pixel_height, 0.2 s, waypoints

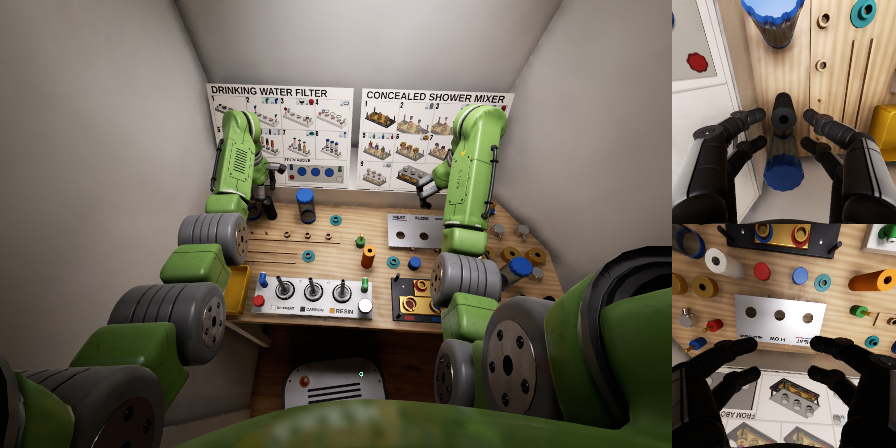R 282 626 444, 0 100 0, -100 0 -7, 53, tips 19 -34 134, 18 34 133, -18 34 133, -18 -35 134. L -227 707 531, 0 100 -1, -15 -1 -99, 41, tips 19 29 147, 18 -28 146, -18 -28 147, -18 28 146. Base. Camera 843, 0 86 51, 100 0 0

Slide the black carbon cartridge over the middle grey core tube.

R438200216500500500499t500500500i500500500m500500500r500500500 L264194125501499500501t500500500i500499500m500501500r500500500 B500500500
